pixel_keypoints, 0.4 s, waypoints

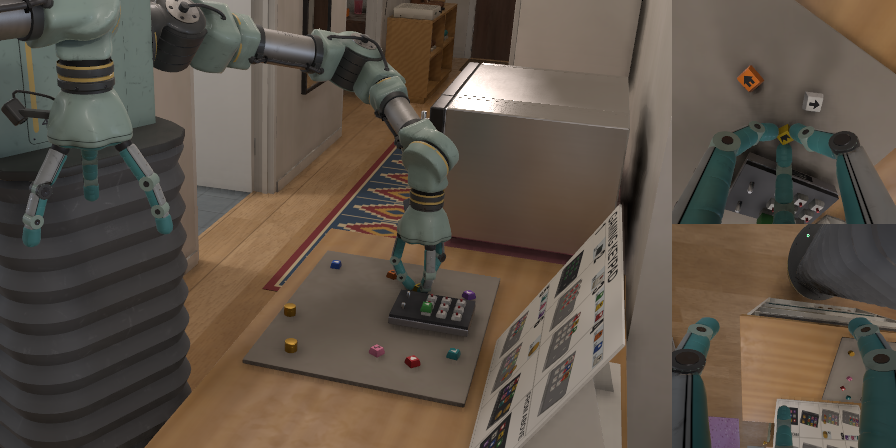R -276 -10 964, -4 92 38, 65 -27 71, 142, tips 0 -82 147, 71 41 147, -71 41 147. L 149 106 1493, -4 92 38, 74 -23 63, 15, tips 0 16 146, 14 -8 146, -14 -8 146. Base. Camera 690, 4 -92 -38

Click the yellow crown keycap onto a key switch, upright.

R254334500 L590471486589564482580567490t500498499i495503498m503502499 B500500500
